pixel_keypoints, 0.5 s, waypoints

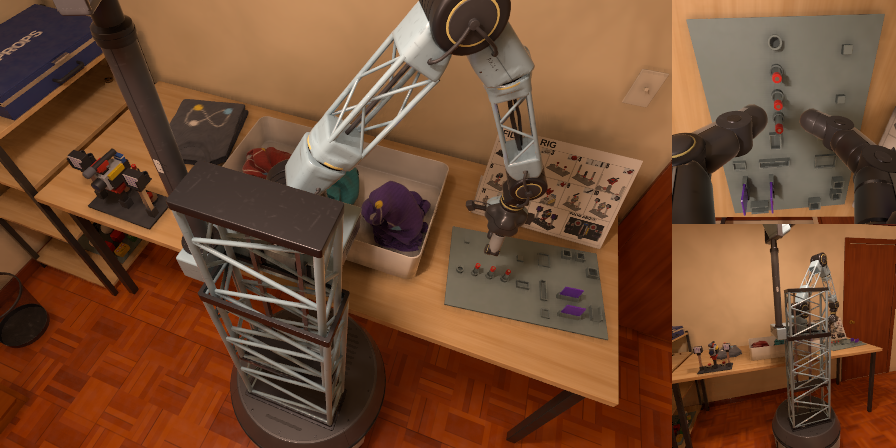R 434 47 1225, 1 55 83, 31 -79 52, 28, tips 0 -27 176, 30 125 157, 0 24 178, -30 124 157. Base. Camera 1181, 0 -61 -79

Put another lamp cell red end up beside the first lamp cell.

R654521570642565563644541565t500501500i500500500m500499500r500500501 B500500500
